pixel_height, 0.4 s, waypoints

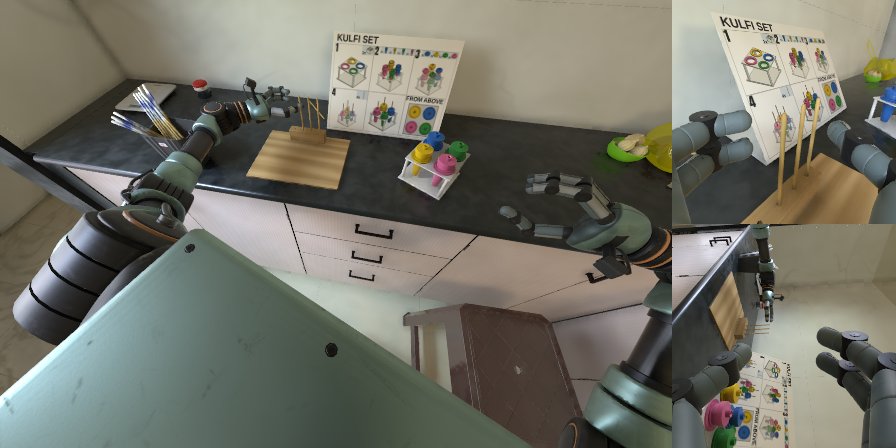R 312 292 237, -85 0 53, 0 -100 0, 52, tips 0 -35 146, 12 34 147, -12 34 147. L -136 383 717, 87 3 49, 49 0 -87, 58, tips 0 44 144, 12 -31 132, -12 -31 132. Base. Head 32 57. Camera 544, 0 84 54, 100 0 0

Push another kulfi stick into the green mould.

R523199252500500500501t500500500i500500500m500500500 L293103148502500498473t500483486i500510498m500511499 B500500500 E497500
